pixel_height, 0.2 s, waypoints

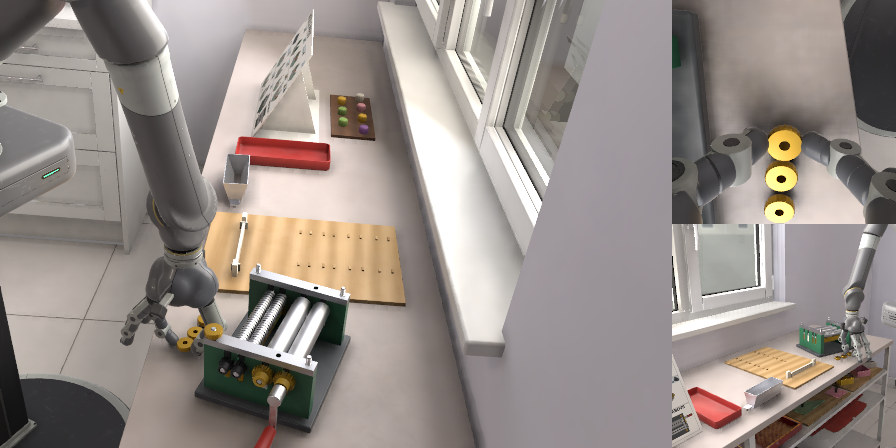R -176 830 877, 0 100 0, -96 0 29, 24, tips 0 -24 175, 30 94 176, 0 23 178, -30 95 176. Base. Camera 858, 6 54 84, 99 -10 0

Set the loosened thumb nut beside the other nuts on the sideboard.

R184340025500500500485t500511496i500500500m500483494r500500500
